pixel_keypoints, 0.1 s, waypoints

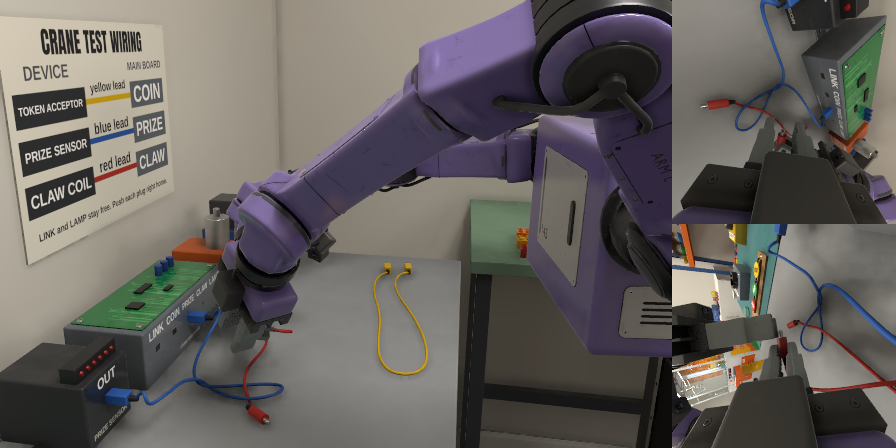R -97 131 810, 10 73 -67, -33 66 67, 11. L -121 131 773, -33 66 67, -48 -73 48, 26. Base. Camera 433, 0 -96 -28

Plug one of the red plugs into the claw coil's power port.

R428525521428630539425641531 L433535468406616471415663460 B501500500
